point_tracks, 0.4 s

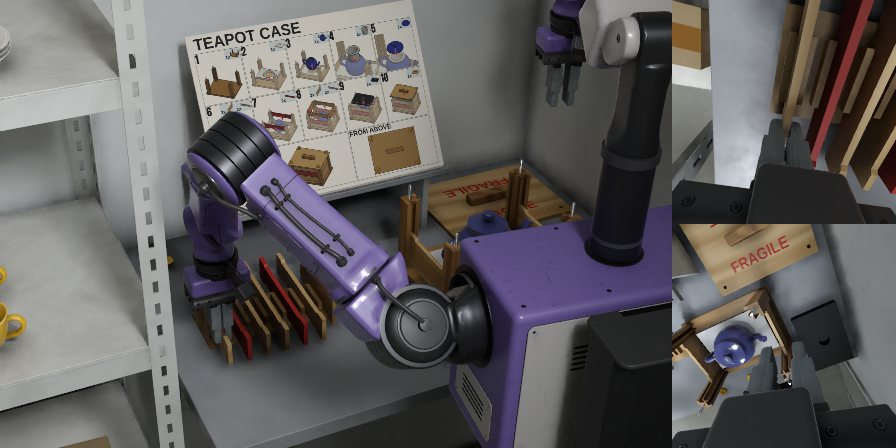R 384 -218 1877, -1 84 54, 98 -10 17, 18. L -184 171 1749, 0 84 54, 92 -22 34, 6. Base. Camera 1133, 1 -84 -54
0: (567.8, 30.3, 1.812)
1: (548.5, 96.7, 1.874)
2: (569.5, 95.0, 1.880)
10: (215.5, 269.0, 1.684)
11: (227.5, 328.3, 1.754)
12: (212.0, 332.4, 1.745)
base: (0.000, 0.000, 0.000)

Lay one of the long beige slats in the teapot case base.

0: (567.7, 30.2, 1.812)
1: (548.5, 96.7, 1.874)
2: (569.4, 95.0, 1.880)
10: (226.2, 238.2, 1.625)
11: (236.2, 301.6, 1.694)
12: (223.7, 304.4, 1.687)
